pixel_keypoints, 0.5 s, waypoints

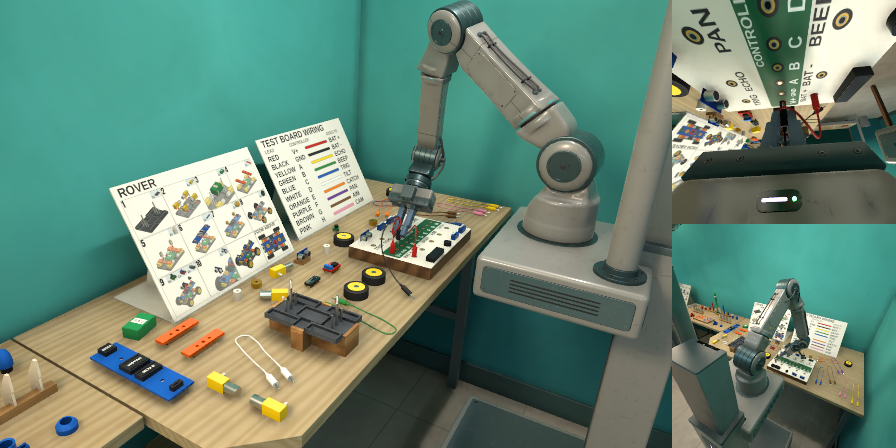R 163 19 1352, -36 89 -26, 85 21 -48, 11. Base. Camera 609, 2 -93 -38

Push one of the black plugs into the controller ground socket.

R578449500559510498566512502 B500500500
